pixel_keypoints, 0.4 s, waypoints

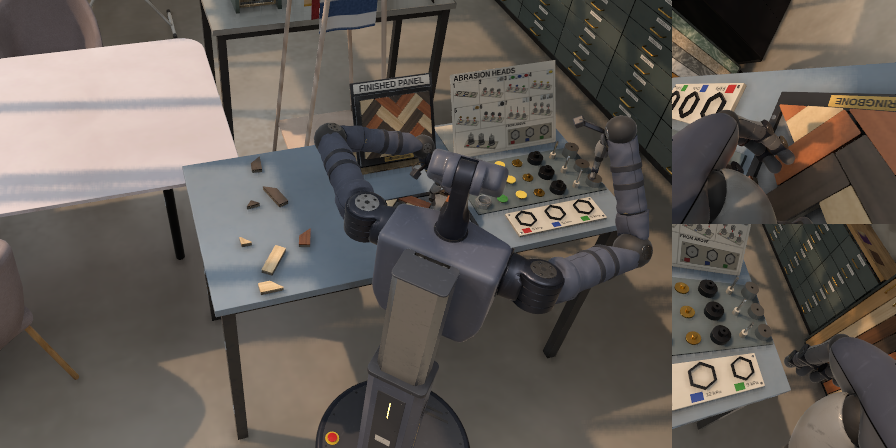R 734 -168 1840, -5 69 72, 47 -62 63, 96, tips 15 -12 123, 21 106 124, 4 106 125, -13 107 122, -28 104 102. L 347 -59 2128, -4 69 72, -90 -34 28, 47, tips 15 -16 124, 24 -78 125, 7 -78 125, -10 -40 66, -21 -40 59. Base. Camera 1530, 5 -69 -72

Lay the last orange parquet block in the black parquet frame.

R773358500754427500763392500t500500500 L564441483550478482570487485t500499500m500500500r500500500l500500501
